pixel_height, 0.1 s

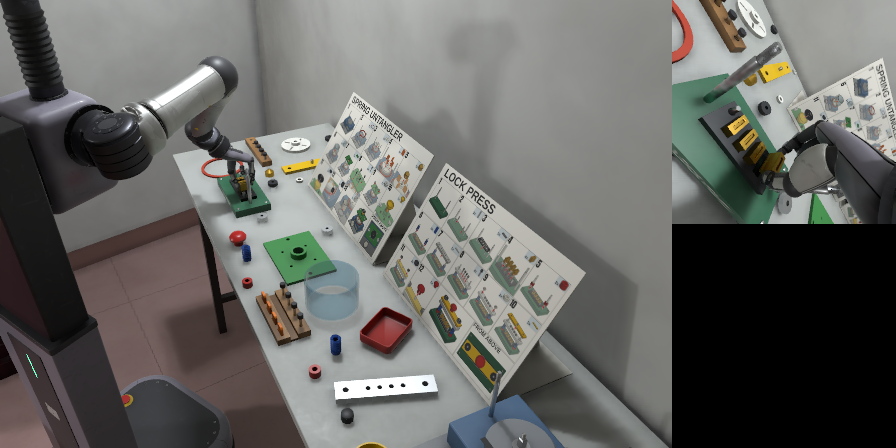R -268 824 1410, 10 98 -18, 91 -1 41, 14, tips 13 19 105, 12 55 106, 6 38 53, -8 36 48. Base. Camera 887, -1 57 82, 100 2 0

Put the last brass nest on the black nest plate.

R245184056499499500486t500509499i501491498m500500500r500499500 B500500500
